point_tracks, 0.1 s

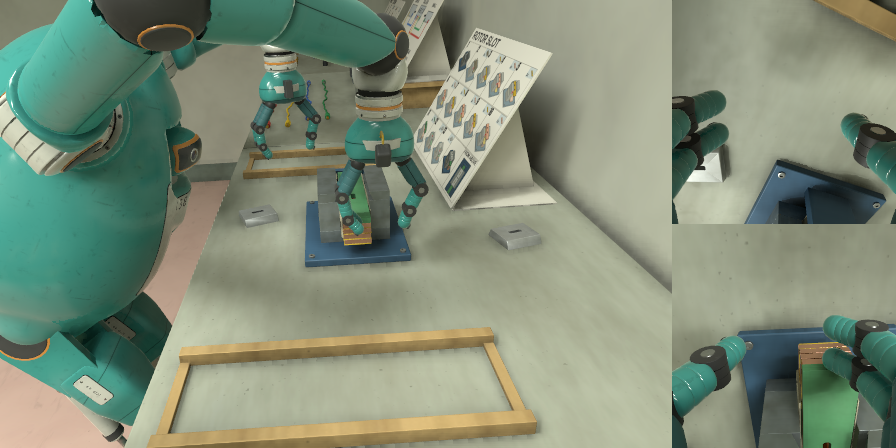R 62 -6 750, 5 90 43, -100 6 -2, 49, tips 0 -33 146, 12 32 147, -12 33 147. L -94 -154 1056, 5 90 43, 93 -21 32, 72, tips 0 46 145, 12 -44 147, -12 -44 147. Base. Camera 401, -5 -90 -43
0: (378.2, 135.2, 0.699)
1: (403.8, 217.0, 0.751)
2: (354.9, 220.0, 0.750)
3: (0.000, -0.033, 0.146)
4: (0.012, 0.032, 0.147)
5: (-0.012, 0.033, 0.147)
10: (281.6, 83.2, 1.004)
11: (309.4, 141.2, 1.070)
12: (264.7, 148.7, 1.041)
13: (0.000, 0.046, 0.145)
14: (0.012, -0.044, 0.147)
15: (-0.012, -0.044, 0.147)
base: (0.000, 0.000, 0.000)

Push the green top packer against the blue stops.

0: (378.1, 134.6, 0.702)
1: (403.7, 216.2, 0.753)
2: (354.7, 219.1, 0.752)
4: (0.012, 0.033, 0.147)
10: (281.6, 83.4, 1.004)
11: (309.4, 141.3, 1.070)
12: (264.7, 148.8, 1.041)
13: (0.000, 0.045, 0.145)
